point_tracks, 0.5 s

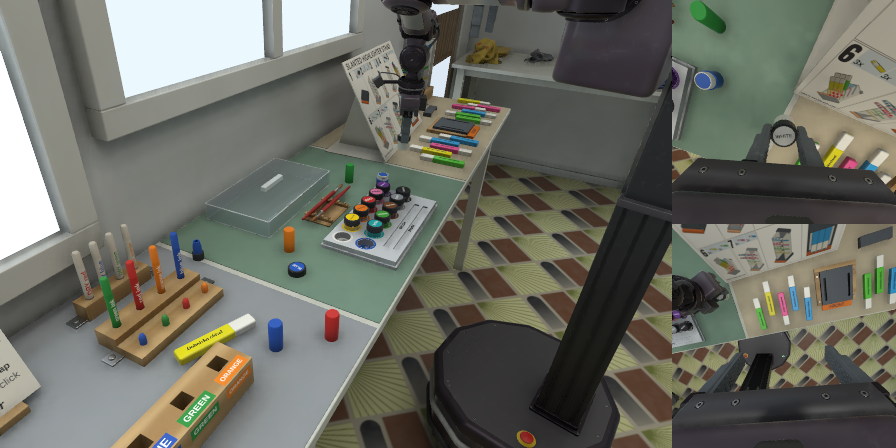R 391 -518 1206, -4 85 52, 55 -42 72, 110. L 189 -243 1244, -4 85 52, 9 -52 85, 34. Base. Camera 529, 4 -85 -52
0: (491.4, -22.1, 1.144)
1: (473.5, 31.6, 1.159)
2: (488.9, 26.4, 1.253)
10: (409.2, 91.2, 1.182)
11: (403.2, 131.5, 1.267)
12: (403.9, 138.4, 1.221)
base: (0.000, 0.000, 0.000)

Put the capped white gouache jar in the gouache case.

0: (491.3, -22.3, 1.142)
1: (473.4, 31.5, 1.157)
2: (488.8, 26.3, 1.251)
10: (394.0, 93.8, 1.053)
11: (386.7, 138.9, 1.136)
12: (390.8, 146.2, 1.095)
